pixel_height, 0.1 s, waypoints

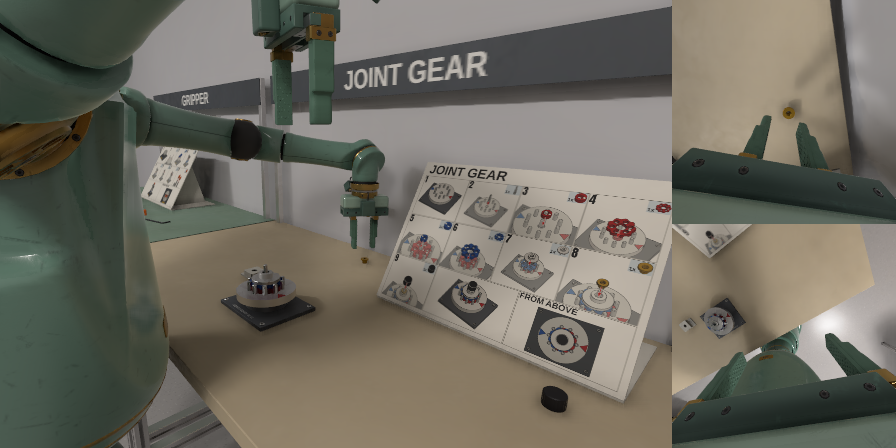R -40 -14 443, 0 100 0, 41 0 -91, 110. L 69 282 932, -1 100 -2, 99 1 17, 36. Base. Camera 338, 0 24 97, 100 0 0

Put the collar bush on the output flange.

R299113351 L364245045501501499500 B500500500
